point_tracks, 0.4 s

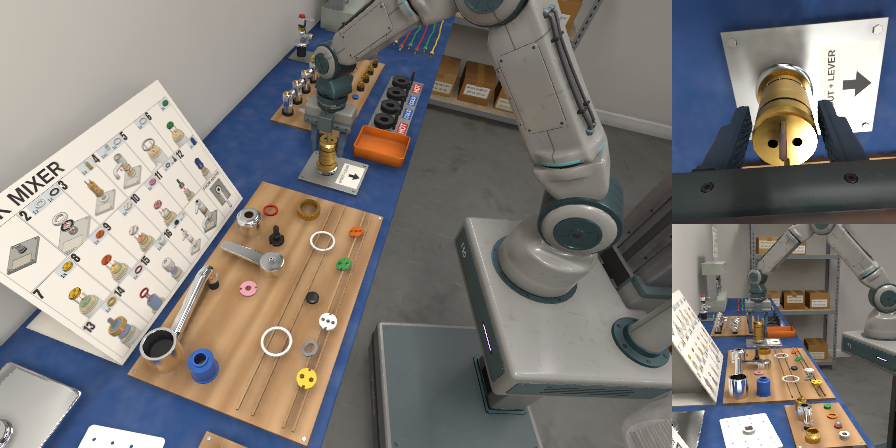R -20 -186 928, -9 66 75, 95 28 -14, 54. Camera 641, 9 -66 -75
0: (330.5, 103.8, 0.838)
1: (312.7, 143.6, 0.933)
2: (340.9, 151.3, 0.922)

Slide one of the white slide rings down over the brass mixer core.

0: (331.5, 88.5, 0.808)
1: (313.0, 131.6, 0.902)
2: (342.2, 139.3, 0.891)
